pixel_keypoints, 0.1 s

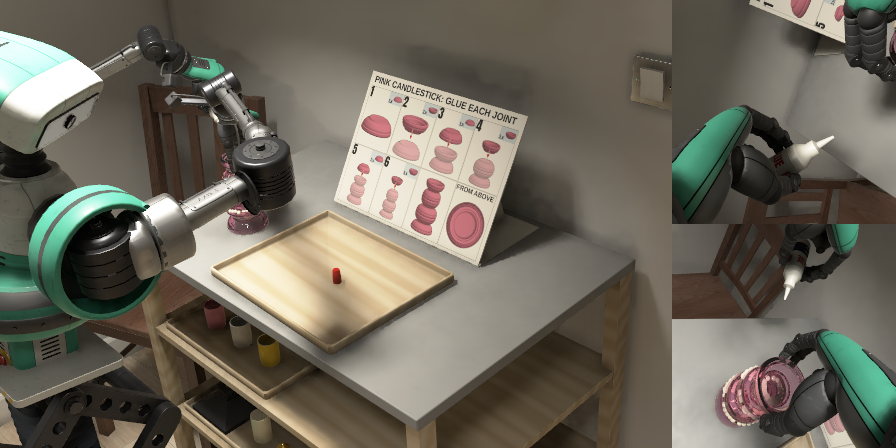R -209 -141 1928, 9 86 50, 5 -50 86, 70, tips 15 4 124, 24 89 125, 6 89 126, -10 42 56, -22 42 51. L -269 -264 2064, 6 64 76, -96 23 -12, 26, tips 15 -24 124, 23 -65 125, 7 -64 125, -10 -43 56, -22 -42 51. Base. Camera 1821, -9 -86 -50

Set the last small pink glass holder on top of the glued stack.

R392321500397415499403385502t500499500i500502500m500502499r500500500l501500500 L372262500373326500387321499t501481495i499509497m499510496r500500500l500500500 B500500500
